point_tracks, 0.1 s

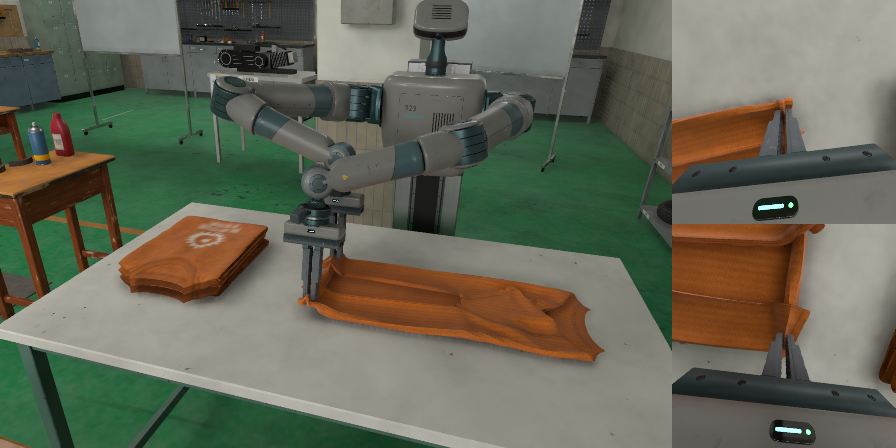R 1 78 1252, -3 95 31, -96 -12 26, 7. L -59 159 1065, -7 97 21, -96 -13 25, 7. Base. Camera 627, 1 -91 -41
0: (337.0, 209.1, 1.214)
1: (340.3, 252.5, 1.248)
2: (330.6, 251.1, 1.255)
10: (312.7, 241.7, 1.040)
11: (303.8, 291.3, 1.069)
12: (315.1, 293.2, 1.062)
base: (0.000, 0.000, 0.000)

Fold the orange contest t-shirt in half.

0: (341.1, 200.1, 1.200)
1: (344.4, 244.1, 1.234)
2: (335.4, 243.0, 1.241)
10: (316.7, 230.7, 1.025)
11: (309.0, 281.4, 1.054)
12: (319.5, 283.0, 1.047)
